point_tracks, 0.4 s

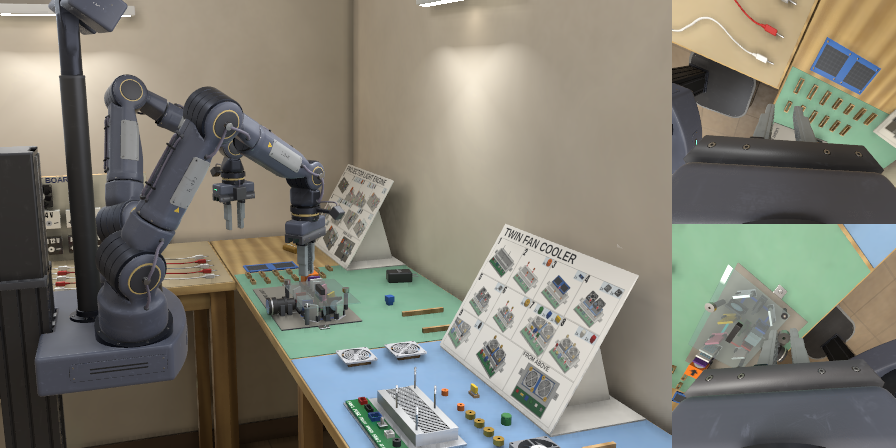R -70 106 1716, 0 98 21, -46 19 -87, 17. L -287 2 2093, 1 98 21, 79 -13 59, 27. Base. Camera 605, 0 -98 -21
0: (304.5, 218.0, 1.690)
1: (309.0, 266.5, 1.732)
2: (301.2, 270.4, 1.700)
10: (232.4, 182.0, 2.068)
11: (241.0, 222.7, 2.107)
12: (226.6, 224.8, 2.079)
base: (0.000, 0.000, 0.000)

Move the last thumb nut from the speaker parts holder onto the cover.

0: (305.3, 237.3, 1.697)
1: (308.0, 286.1, 1.731)
2: (303.8, 288.4, 1.714)
10: (232.5, 182.0, 2.068)
11: (241.1, 222.7, 2.107)
12: (226.7, 224.8, 2.079)
